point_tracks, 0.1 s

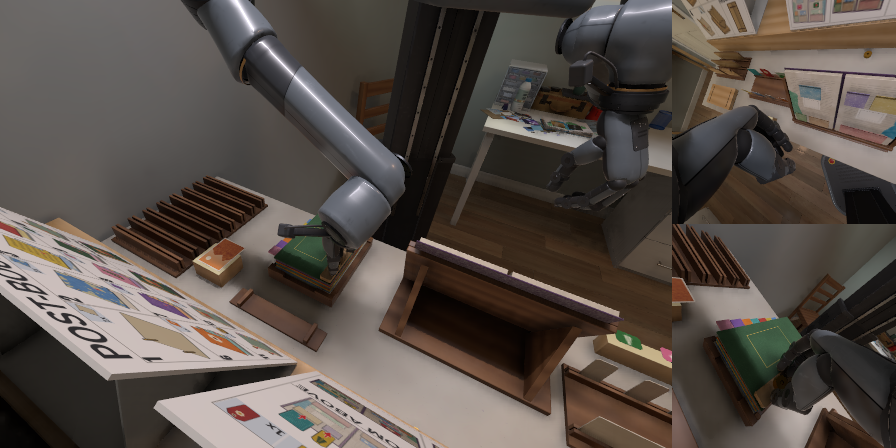R -4 70 594, -7 77 63, 5 -63 77, 29, tips 16 24 124, 26 69 125, 6 70 125, -13 40 66. L 366 -52 487, -19 41 89, -39 -87 32, 10, tips 17 -33 124, 25 -60 124, 6 -61 125, -14 -61 121. Base. Camera 513, 8 -77 -64
0: (337.3, 209.8, 0.518)
1: (332.1, 267.5, 0.575)
2: (333.4, 249.6, 0.613)
3: (0.016, 0.024, 0.124)
4: (0.026, 0.069, 0.125)
5: (0.006, 0.070, 0.125)
6: (-0.013, 0.040, 0.066)
10: (642.7, 143.2, 0.380)
11: (555.0, 183.4, 0.491)
12: (566.7, 199.0, 0.482)
13: (0.017, -0.033, 0.124)
14: (0.025, -0.060, 0.124)
15: (0.006, -0.061, 0.125)
16: (-0.014, -0.061, 0.121)
base: (0.000, 0.000, 0.000)

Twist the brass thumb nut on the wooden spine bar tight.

0: (337.7, 209.8, 0.516)
1: (337.9, 267.0, 0.576)
2: (327.7, 250.2, 0.609)
4: (0.025, 0.069, 0.125)
10: (642.4, 143.0, 0.380)
11: (554.7, 183.2, 0.492)
12: (566.5, 198.9, 0.482)
13: (0.016, -0.033, 0.124)
14: (0.024, -0.060, 0.124)
15: (0.006, -0.060, 0.124)
16: (-0.013, -0.061, 0.121)
